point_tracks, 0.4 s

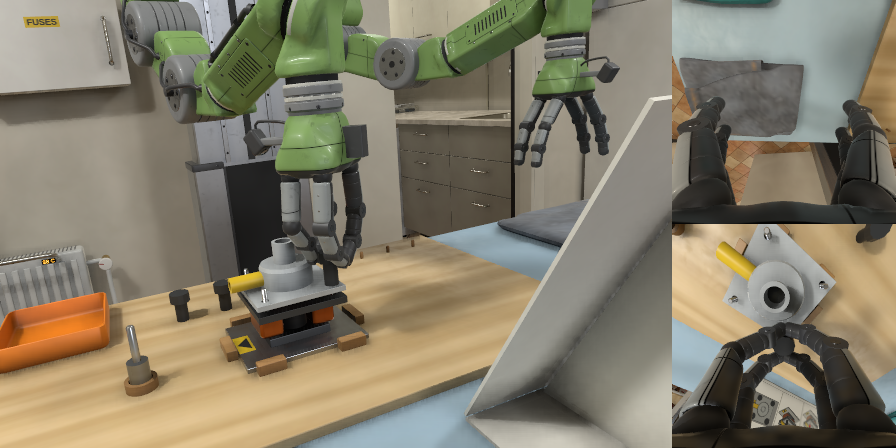R -8 31 542, 9 96 25, 46 -26 85, 0, tips 19 -3 145, 18 6 146, -18 4 146, -18 -5 146. L 376 -119 833, 9 96 25, -91 18 -38, 126, tips 18 74 147, 18 -74 147, -18 -74 147, -18 74 147. Base. Camera 280, -9 -96 -25
0: (317.0, 140.5, 0.511)
1: (323.6, 255.0, 0.533)
2: (332.3, 249.2, 0.550)
3: (0.019, -0.003, 0.145)
4: (0.018, 0.006, 0.146)
5: (-0.018, 0.004, 0.146)
6: (-0.018, -0.005, 0.146)
10: (563.0, 76.6, 0.803)
11: (527.6, 157.3, 0.805)
12: (592.6, 146.1, 0.860)
13: (0.018, 0.074, 0.147)
14: (0.018, -0.074, 0.147)
15: (-0.018, -0.074, 0.147)
16: (-0.018, 0.074, 0.147)
base: (0.000, 0.000, 0.000)

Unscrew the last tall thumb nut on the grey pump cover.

0: (318.0, 139.9, 0.511)
1: (332.5, 253.9, 0.533)
2: (324.6, 249.5, 0.550)
3: (0.019, 0.028, 0.122)
4: (0.018, -0.039, 0.107)
5: (-0.018, -0.040, 0.107)
6: (-0.018, 0.041, 0.105)
10: (563.0, 76.6, 0.802)
11: (527.6, 157.4, 0.805)
12: (592.7, 146.1, 0.860)
